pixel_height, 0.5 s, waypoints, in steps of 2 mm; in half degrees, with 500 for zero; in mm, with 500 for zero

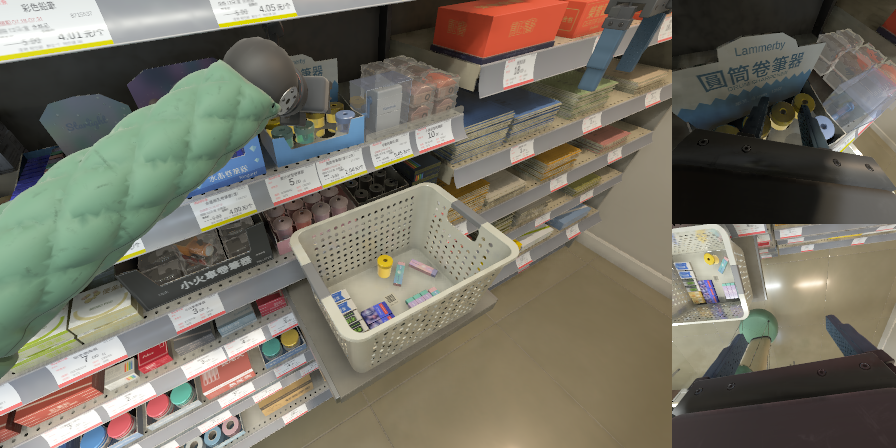R 391 157 469, 0 100 0, 82 0 58, 110. L -55 216 556, 19 48 86, 98 0 -22, 42. Camera 1533, -3 69 73, 100 5 0

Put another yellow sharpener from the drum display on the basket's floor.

R609070688500500500500 L313106653500517500500
